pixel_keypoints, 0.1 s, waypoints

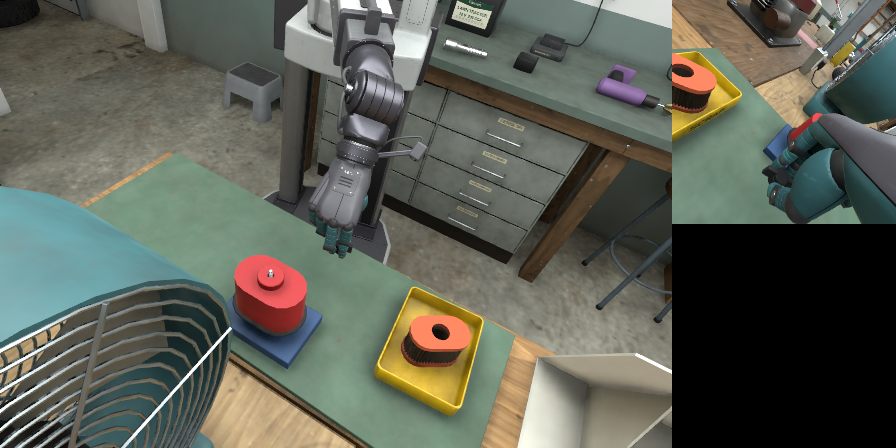R 7 33 670, -13 69 71, -33 64 -69, 10, tips 15 34 122, 23 60 122, 6 59 123, -8 28 65, -17 31 57. Camera 610, 13 -69 -71

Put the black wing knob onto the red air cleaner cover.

R518418458507502458503515468t501512496i499497499m500494498r500501498l500500500
